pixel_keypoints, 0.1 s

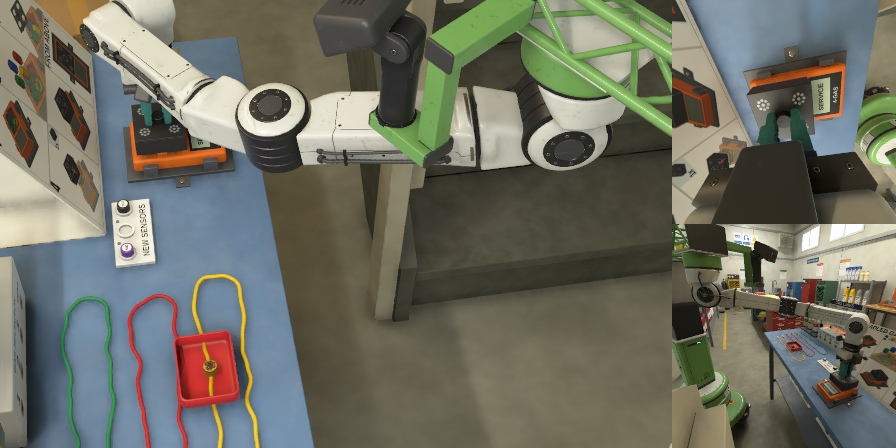R -294 -181 1820, -4 62 78, 98 -12 14, 20. Base. Camera 1417, 4 -62 -78

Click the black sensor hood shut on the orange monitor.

R315257501316337502328335500 B500500500
